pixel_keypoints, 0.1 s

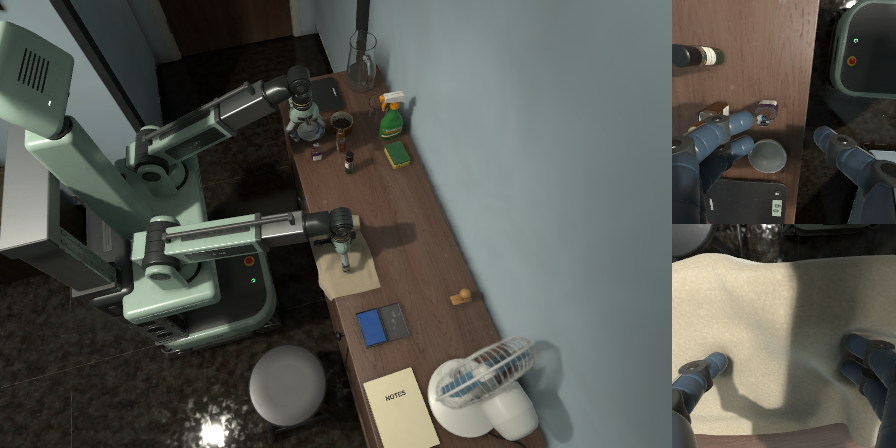R 14 95 1418, -1 43 90, -28 -87 41, 98, tips 0 -58 145, 12 58 146, -12 57 146. L -95 -293 1421, 3 44 90, -96 26 -10, 51, tips 0 34 146, 12 -33 146, -12 -33 146. Camera 2134, 0 -45 -89

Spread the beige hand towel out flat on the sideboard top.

R506518482508563484502520481t500504500i500486501m500486501 L467329500459370500482361500t500500500m500500500
